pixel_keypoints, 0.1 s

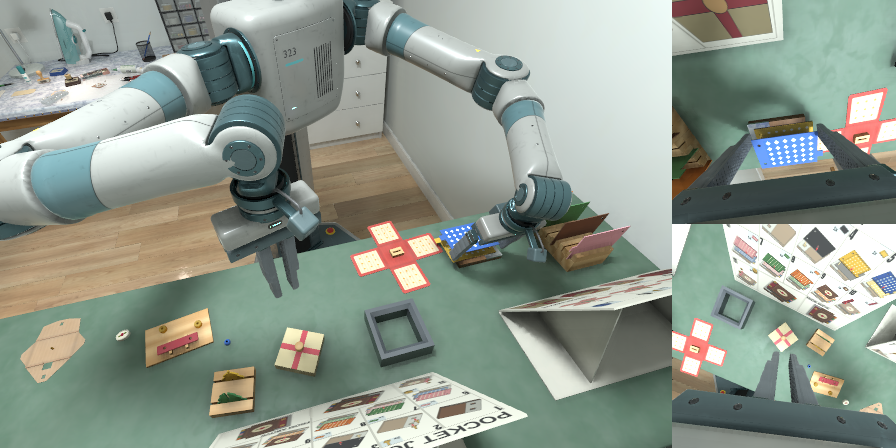R -82 94 538, 3 71 70, -85 39 -36, 18. L 349 60 831, -4 41 91, -97 21 -14, 119. Base. Camera 707, -4 -69 -72

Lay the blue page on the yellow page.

R435509500 L665507501616544502665527500 B500500500
